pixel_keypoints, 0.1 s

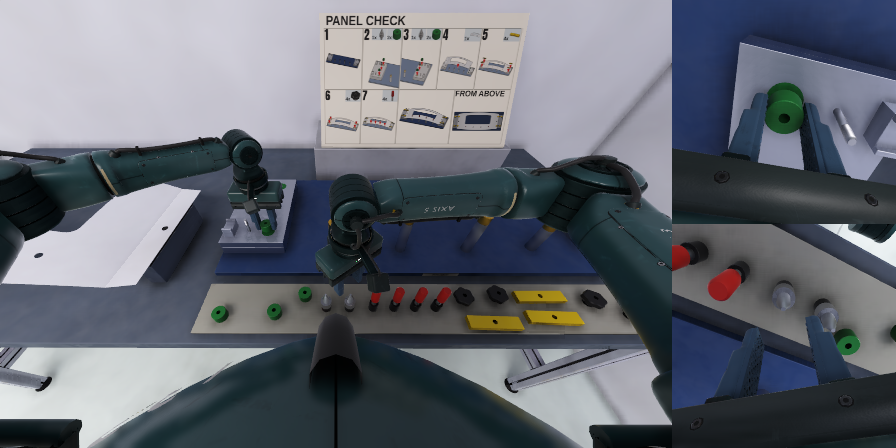R 24 117 452, 1 70 72, -80 44 -42, 38. L -181 1 584, 1 70 72, -100 1 0, 29. Base. Head 0 46. Camera 488, 0 -70 -72

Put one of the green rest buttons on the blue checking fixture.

R513529499 L419446509427501507434501508
